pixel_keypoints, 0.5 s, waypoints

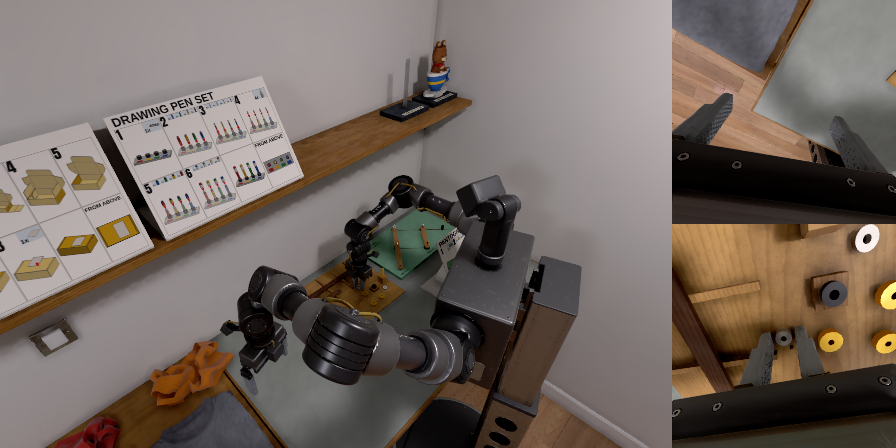R 96 258 1623, 4 80 60, 70 40 -59, 26. L -165 357 942, 4 80 59, 49 -53 69, 110. Base. Camera 1201, -4 -80 -59

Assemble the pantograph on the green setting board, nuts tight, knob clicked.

R521559501520588496524591506 L425669500 B500500500
